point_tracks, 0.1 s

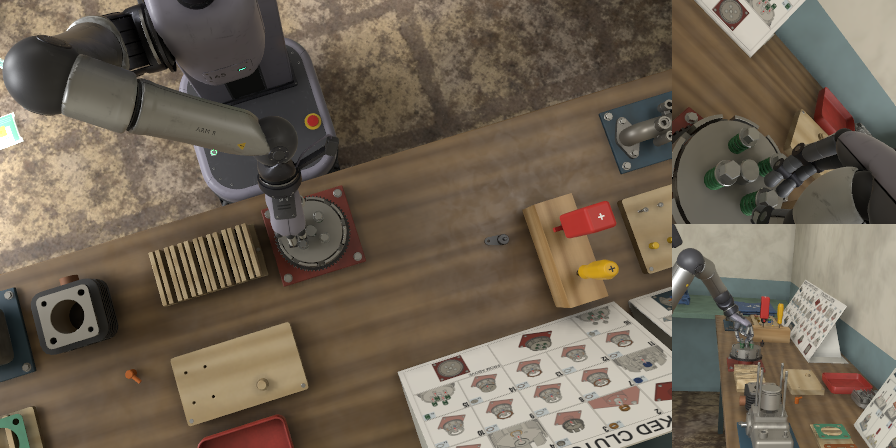R -66 -4 1012, 0 10 99, 10 99 -10, 16, tips 13 25 104, 20 52 105, 5 55 106, -9 36 47. Base. Camera 1122, 0 -11 -99
0: (290.4, 211.9, 0.892)
1: (294.6, 210.0, 1.013)
2: (296.6, 231.2, 1.010)
3: (0.013, 0.025, 0.104)
4: (0.020, 0.052, 0.105)
5: (0.005, 0.055, 0.106)
6: (-0.009, 0.036, 0.047)
base: (0.000, 0.000, 0.000)

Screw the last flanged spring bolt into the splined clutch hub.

0: (290.4, 211.4, 0.893)
1: (288.4, 212.1, 1.013)
2: (302.2, 228.4, 1.011)
4: (0.020, 0.053, 0.105)
5: (0.005, 0.054, 0.106)
6: (-0.008, 0.034, 0.052)
